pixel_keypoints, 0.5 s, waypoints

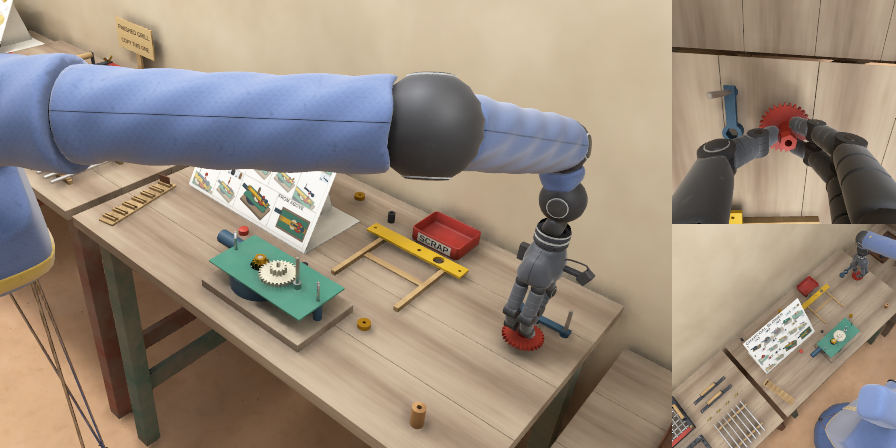R 358 182 1234, -7 84 53, -67 35 -65, 10, tips 0 -17 176, 15 16 178, -15 16 177. Base. Camera 889, 4 -83 -56

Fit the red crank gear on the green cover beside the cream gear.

R696523472683602470676608475t500511495i500491497m500492497 B500500500
